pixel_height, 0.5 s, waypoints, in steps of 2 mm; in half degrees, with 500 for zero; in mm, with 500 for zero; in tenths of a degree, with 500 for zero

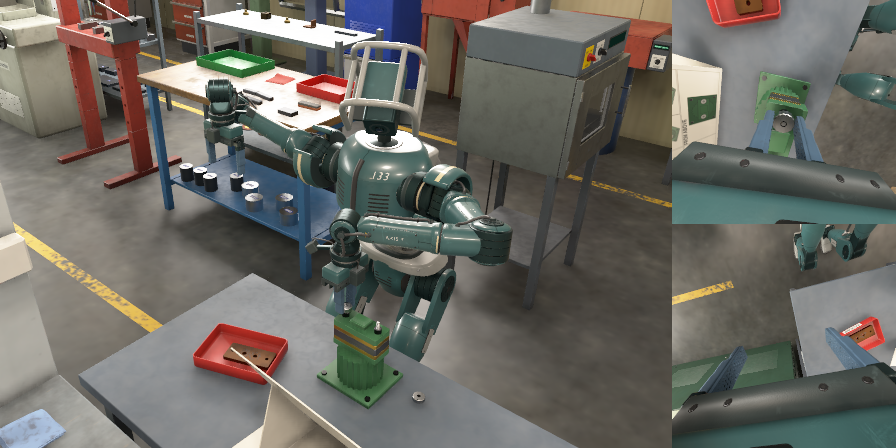R -300 702 1554, 0 100 0, 76 0 -65, 110. L 24 868 1142, 0 100 0, 65 0 76, 28. Base. Camera 1867, 0 50 87, 100 0 0

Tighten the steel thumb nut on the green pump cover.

R225163582 L344303499501630501472 B500500500
